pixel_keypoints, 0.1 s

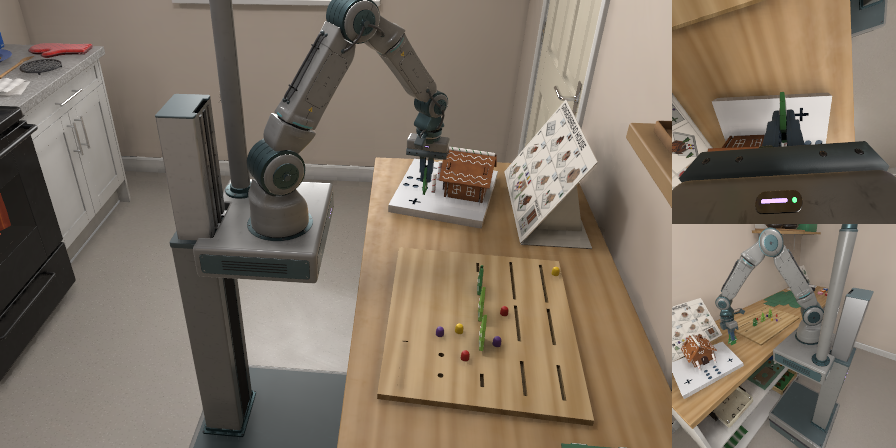R 254 -132 1732, 2 84 54, -95 -15 27, 6. Base. Camera 984, -1 -84 -55

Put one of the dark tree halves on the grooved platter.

R584356522584414522578413520 B500500500
